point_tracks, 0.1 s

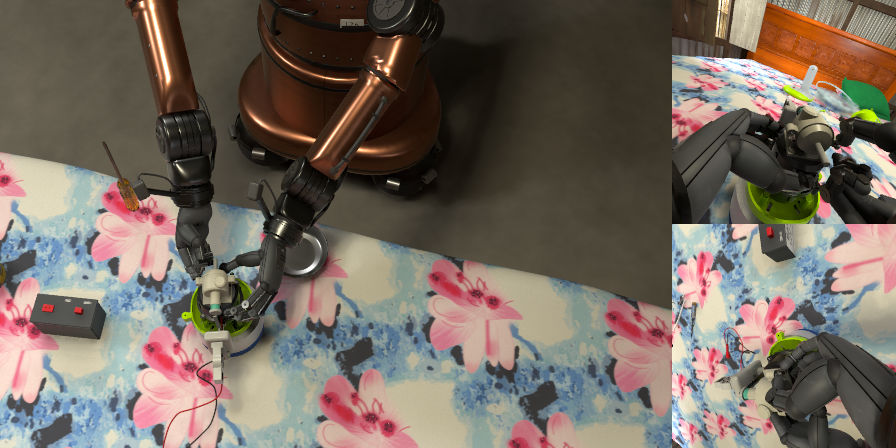R -205 82 1192, 33 91 -25, -33 36 88, 5, tips 15 27 90, 15 52 92, 5 37 62, -8 34 55. L -171 108 1217, -87 47 15, -37 -82 43, 56, tips 12 -3 104, 17 -71 106, 3 -71 105, -11 -74 103. Camera 1273, 1 -45 -89
0: (177.4, 205.4, 1.222)
1: (201.3, 274.6, 1.181)
2: (198.4, 279.4, 1.203)
3: (0.015, 0.027, 0.090)
4: (0.015, 0.052, 0.092)
5: (0.005, 0.037, 0.062)
6: (-0.008, 0.034, 0.055)
10: (291.7, 257.0, 1.199)
11: (217.2, 272.0, 1.233)
12: (232.5, 314.2, 1.201)
13: (0.012, -0.003, 0.104)
14: (0.017, -0.071, 0.106)
15: (0.003, -0.071, 0.105)
16: (-0.011, -0.074, 0.103)

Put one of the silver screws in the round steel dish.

0: (177.3, 205.4, 1.222)
1: (200.9, 275.0, 1.183)
2: (198.6, 278.9, 1.201)
3: (0.015, 0.033, 0.090)
4: (0.016, 0.047, 0.092)
10: (291.8, 257.0, 1.199)
11: (218.7, 275.9, 1.230)
12: (230.9, 309.9, 1.204)
13: (0.015, -0.036, 0.100)
14: (0.016, -0.051, 0.103)
15: (0.003, -0.062, 0.104)
16: (-0.011, -0.071, 0.103)
